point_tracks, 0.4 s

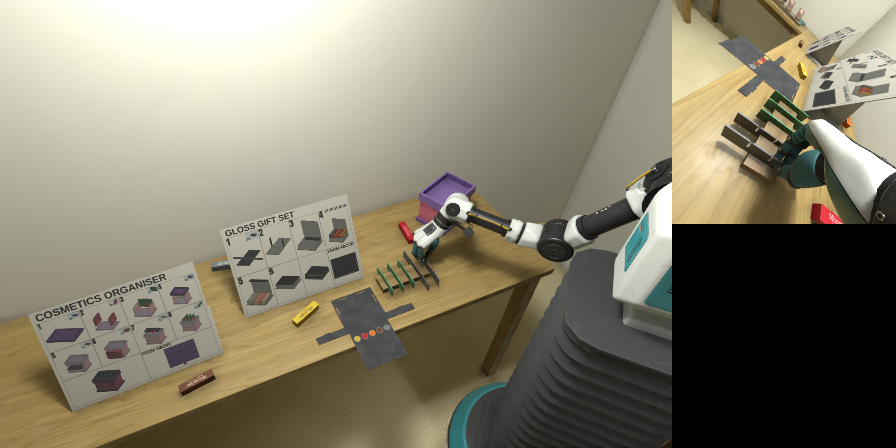R 305 117 1530, 1 72 69, -92 28 -27, 0, tips 15 41 124, 23 54 125, 5 54 125, -10 40 58, -22 41 53. Base. Camera 1981, -2 -72 -69
0: (427.6, 232.1, 1.447)
1: (425.6, 255.8, 1.533)
2: (420.5, 257.5, 1.528)
3: (0.015, 0.041, 0.124)
4: (0.023, 0.054, 0.125)
5: (0.005, 0.054, 0.125)
6: (-0.010, 0.040, 0.058)
7: (-0.022, 0.041, 0.053)
base: (0.000, 0.000, 0.000)

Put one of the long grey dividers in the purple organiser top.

0: (428.4, 227.0, 1.431)
1: (426.3, 251.2, 1.517)
2: (421.2, 253.0, 1.512)
3: (0.017, 0.058, 0.118)
4: (0.022, 0.047, 0.123)
5: (0.005, 0.045, 0.121)
6: (-0.010, 0.041, 0.057)
7: (-0.021, 0.041, 0.052)
